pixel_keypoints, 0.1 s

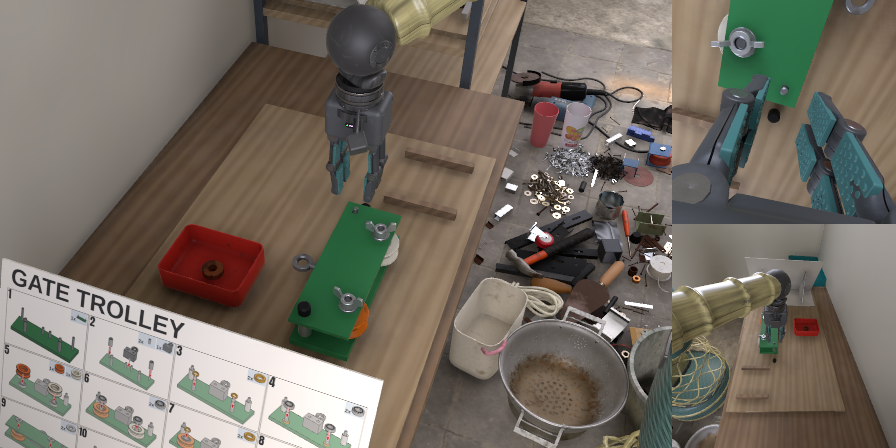R 30 -66 1104, 0 70 72, -94 -25 24, 35. Camera 875, 1 -70 -72

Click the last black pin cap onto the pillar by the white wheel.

R530332544544433541510421540
